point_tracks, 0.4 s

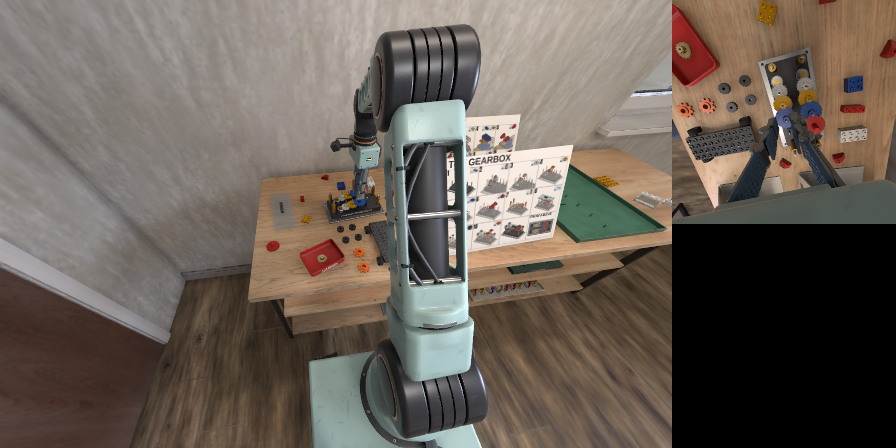R 79 -113 767, -1 67 75, -27 -72 64, 22. Base. Head -8 48. Camera 605, 0 -67 -74
0: (361.3, 159.1, 0.678)
1: (360.0, 193.8, 0.754)
2: (356.0, 186.2, 0.781)
base: (0.000, 0.000, 0.000)
head: (-0.138, 0.836)

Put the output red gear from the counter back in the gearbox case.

0: (342.3, 162.8, 0.648)
1: (343.0, 198.7, 0.723)
2: (339.5, 190.6, 0.750)
head: (-0.136, 0.834)
